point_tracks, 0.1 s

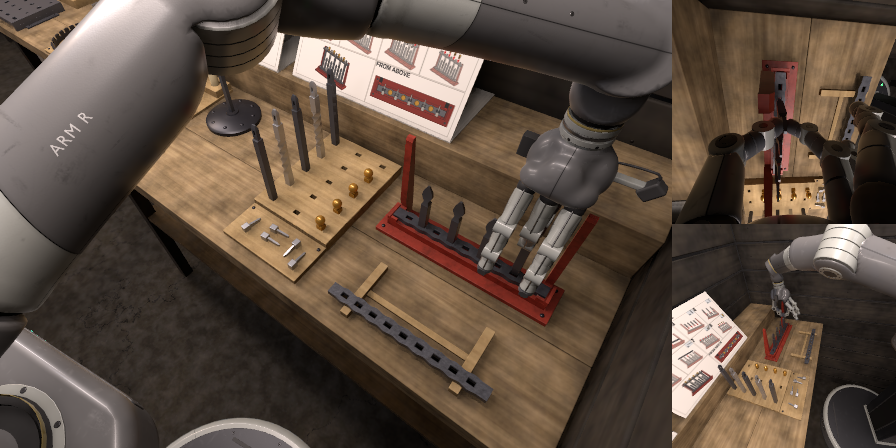R 296 12 620, 2 66 75, -63 59 -51, 0, tips 0 -12 175, 30 94 177, 0 10 177, -30 96 176. Base. Camera 668, -6 -61 -79
0: (565.4, 170.2, 0.530)
1: (535.9, 227.1, 0.625)
2: (530.7, 235.1, 0.615)
3: (0.000, -0.012, 0.175)
4: (0.030, 0.094, 0.177)
5: (0.000, 0.010, 0.177)
6: (-0.030, 0.096, 0.176)
base: (0.000, 0.000, 0.000)

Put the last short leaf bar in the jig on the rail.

0: (564.2, 172.5, 0.534)
1: (535.2, 228.7, 0.629)
2: (530.0, 236.7, 0.619)
3: (0.000, 0.009, 0.163)
5: (0.000, -0.024, 0.157)
6: (-0.030, 0.095, 0.176)
